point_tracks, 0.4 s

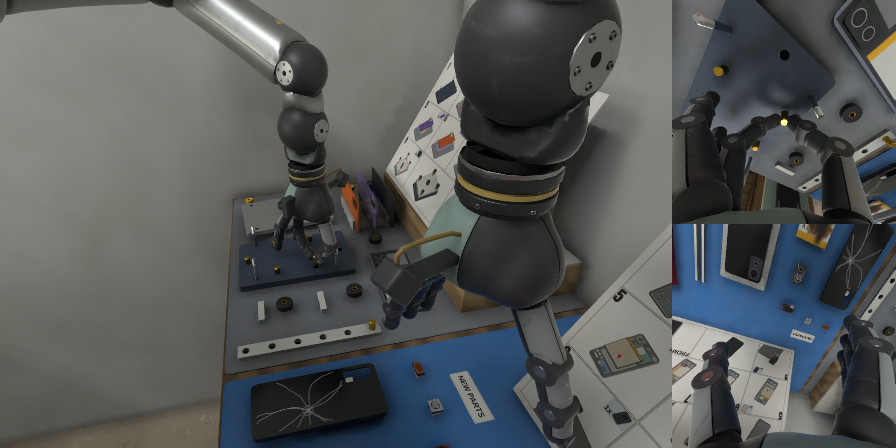R 113 107 331, 5 85 53, -57 -41 71, 126, tips 0 -75 145, 23 74 147, 0 74 147, -23 74 147. L -39 54 718, 4 85 52, 71 34 -62, 4, tips 0 12 144, 23 -78 145, 0 -10 146, -23 -78 145. Base. Camera 464, -5 -85 -53
0: (494.6, 231.3, 0.268)
1: (555.8, 420.2, 0.279)
2: (409.2, 303.9, 0.383)
3: (0.000, -0.075, 0.145)
4: (0.023, 0.074, 0.147)
5: (0.000, 0.074, 0.147)
6: (-0.023, 0.074, 0.147)
10: (308.2, 193.6, 0.656)
11: (318.1, 255.8, 0.711)
12: (308.9, 250.6, 0.726)
13: (0.000, 0.012, 0.144)
14: (0.023, -0.078, 0.145)
15: (0.000, -0.010, 0.146)
16: (-0.023, -0.078, 0.145)
base: (0.000, 0.000, 0.000)

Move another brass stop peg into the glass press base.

0: (494.8, 231.2, 0.268)
1: (555.9, 420.1, 0.279)
2: (409.4, 303.9, 0.383)
10: (308.5, 195.6, 0.656)
11: (317.6, 257.2, 0.712)
12: (310.1, 252.9, 0.725)
13: (0.000, 0.002, 0.140)
14: (0.023, -0.077, 0.145)
15: (0.000, 0.007, 0.138)
